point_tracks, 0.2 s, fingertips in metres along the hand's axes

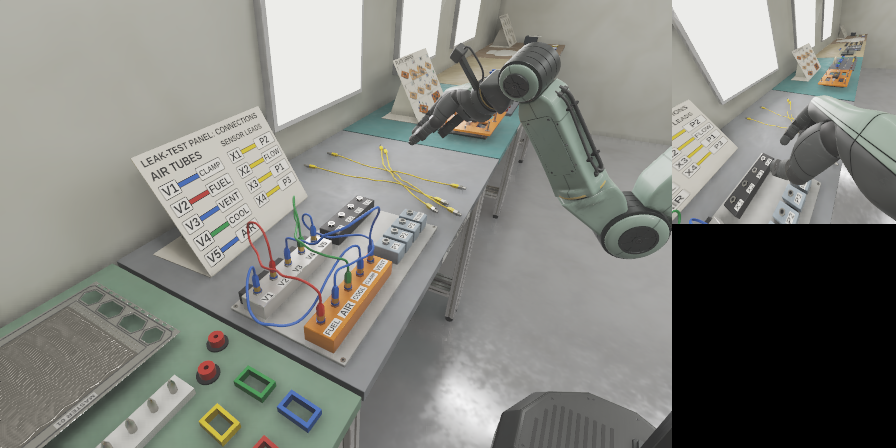R 178 -197 808, -64 51 57, 30 -52 80, 17, tips 19 31 149, 20 81 150, 8 53 89, -13 48 80. Base. Camera 1410, -2 -84 -55
0: (462.7, 93.3, 0.739)
1: (415.5, 135.3, 0.793)
2: (417.6, 129.8, 0.822)
3 thumb: (0.019, 0.031, 0.149)
4 index: (0.020, 0.081, 0.150)
5 middle: (0.008, 0.053, 0.089)
6 ring: (-0.013, 0.048, 0.080)
base: (0.000, 0.000, 0.000)

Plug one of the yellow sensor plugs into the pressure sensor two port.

0: (481.9, 97.9, 0.755)
1: (433.4, 136.5, 0.817)
2: (436.8, 131.2, 0.845)
3 thumb: (0.020, 0.031, 0.149)
4 index: (0.020, 0.082, 0.150)
5 middle: (0.008, 0.053, 0.088)
6 ring: (-0.013, 0.049, 0.079)
